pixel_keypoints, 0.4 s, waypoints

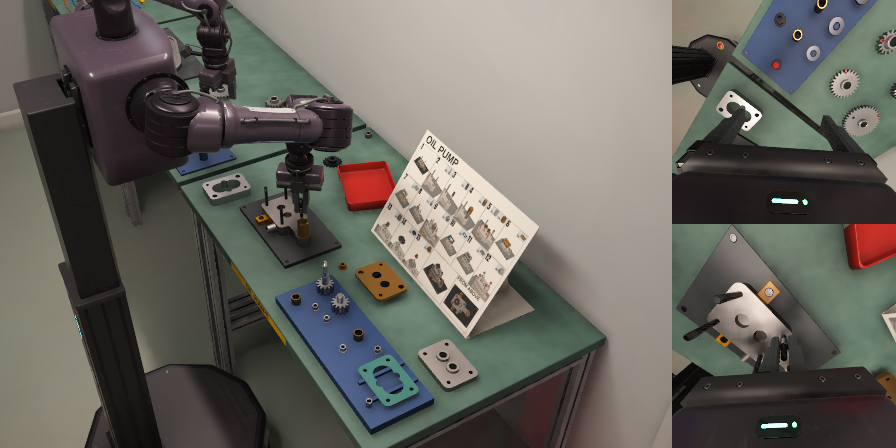R -87 -42 1953, 1 77 63, 99 9 -11, 12. L -314 -326 2109, 0 77 64, 42 -58 70, 110. Base. Camera 1256, 0 -77 -63

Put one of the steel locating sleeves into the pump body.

R463422504461478503469480504 L380262500 B500500500
